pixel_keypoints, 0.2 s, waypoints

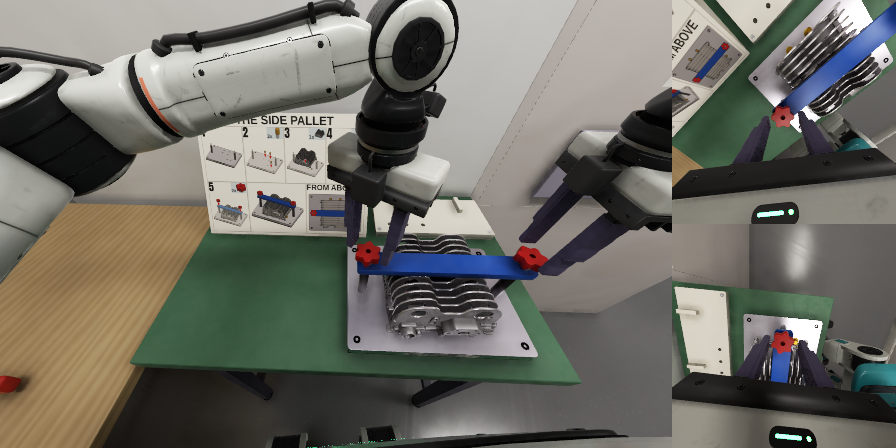R 326 44 356, 0 69 72, -9 72 -69, 52. L 54 37 363, 0 70 72, 81 42 -40, 53. Base. Head -4 46. Camera 460, 0 -70 -72

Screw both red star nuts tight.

R817417328710492405754572333 L551409332568543354510499394 B500500500
